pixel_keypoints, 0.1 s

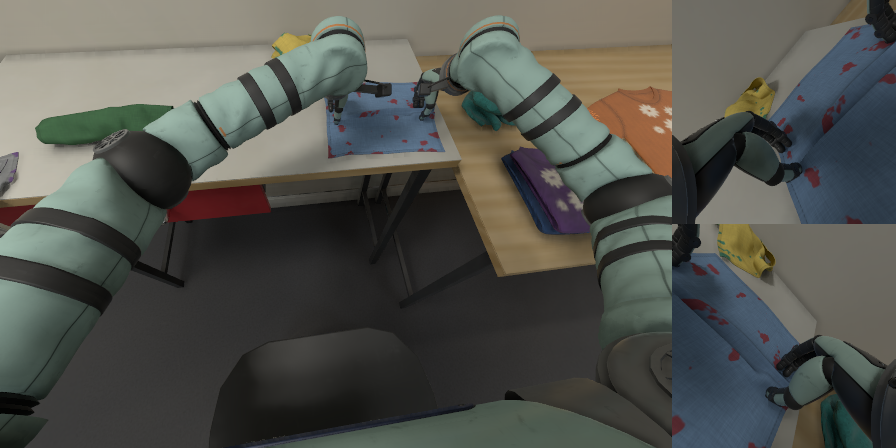R 192 -259 560, -4 42 91, -10 -90 41, 26, tips 12 22 104, 18 60 105, 4 60 105. L 0 -243 545, -3 43 90, 11 90 -42, 25, tips 12 -22 104, 18 -58 105, 4 -60 105. Base. Head -8 50. Camera 1245, 3 -44 -90

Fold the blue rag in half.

R605251511583337519581327500t503524491i499484495m500491497 L501255511499342518499332499t503473489i499518494m500510497
